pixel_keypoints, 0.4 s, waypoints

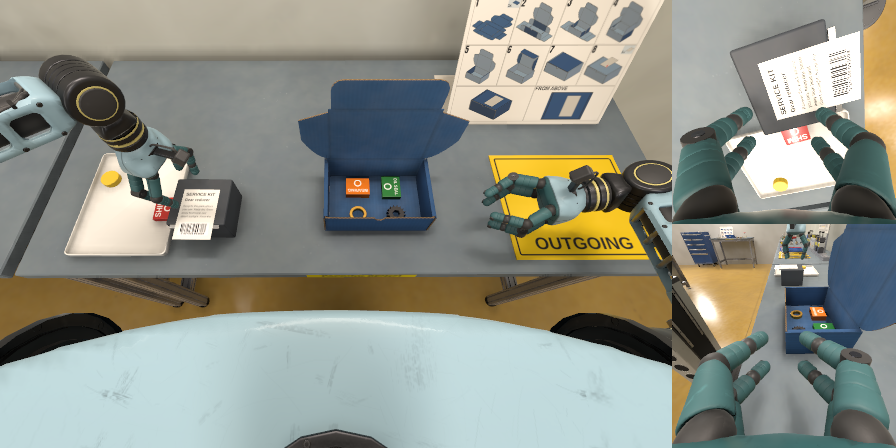R 301 -30 537, -94 14 31, 0 -91 41, 32, tips 19 -24 131, 19 24 131, -19 24 131, -19 -24 131. L -321 -81 564, 1 40 92, -29 88 -38, 65, tips 19 40 131, 19 -41 131, -19 -41 131, -19 40 132. Base. Head 0 66. Camera 1419, 0 -41 -91

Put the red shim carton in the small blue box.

R731459500658492502653460498i500500500m500500500r500501500 L248386513291471509302417512t500500500i500500500m500500500r500500500 B500500500
